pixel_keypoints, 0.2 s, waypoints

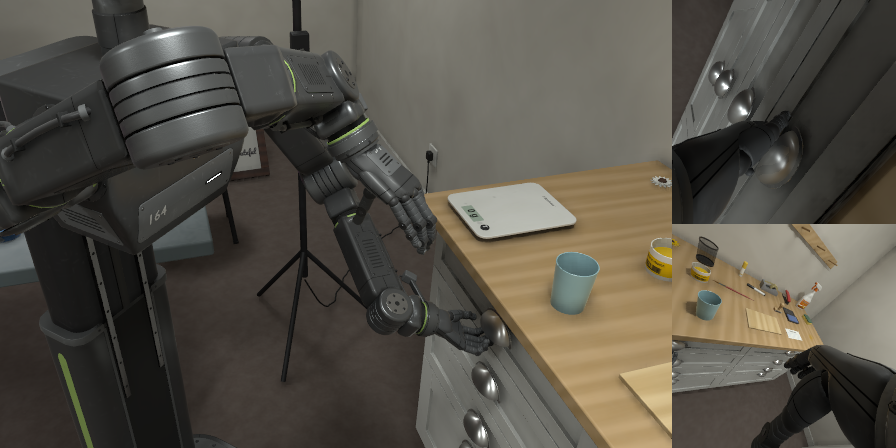R 73 5 824, -1 84 55, 87 27 -41, 81, tips 13 -10 103, 18 89 104, 3 89 105, -11 90 102, -24 88 86. L 292 173 1187, 95 -26 -16, -30 -71 -64, 0, tips 54 -80 67, 20 -68 89, 4 -71 93, -11 -66 89, -27 -58 77. Camera 848, 0 -84 -55

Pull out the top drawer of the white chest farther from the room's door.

R560380500521489500591521500 L587656496649629495651639495t500500500i499500500m500500500r500500500l500500500
